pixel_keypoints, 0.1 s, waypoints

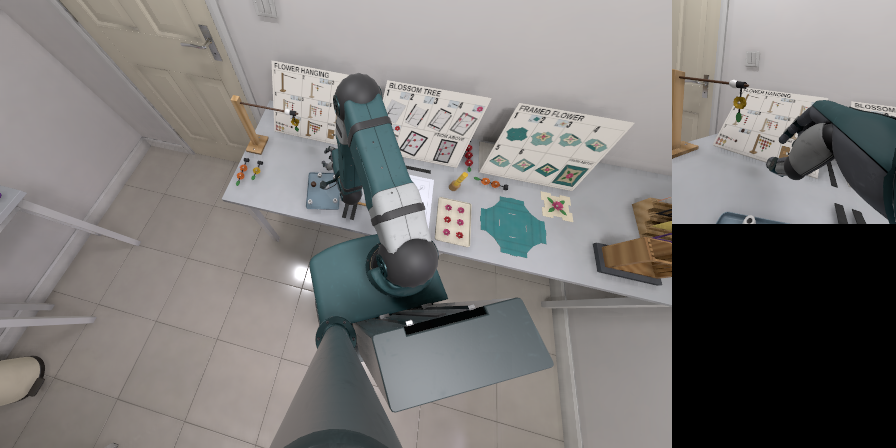R -44 -275 925, -54 -30 79, 23 -95 -20, 15, tips 15 26 124, 15 68 125, 7 43 74. Base. Camera 915, 0 -36 -93

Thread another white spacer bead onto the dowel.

R516423528497432523499425535t500500500i500500500m500501500 B500500499
